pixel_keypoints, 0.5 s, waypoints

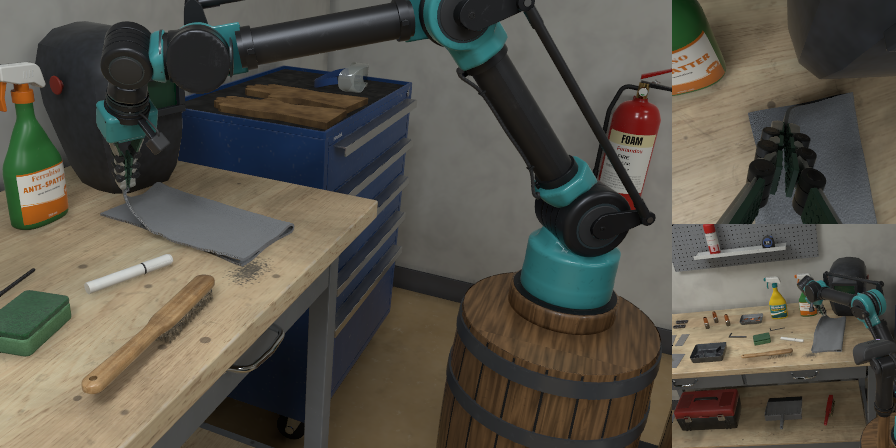R -367 -82 1117, -26 64 72, 79 -29 54, 2. Camera 1370, 5 -91 -41

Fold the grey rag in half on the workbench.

R277377503272453504281449501
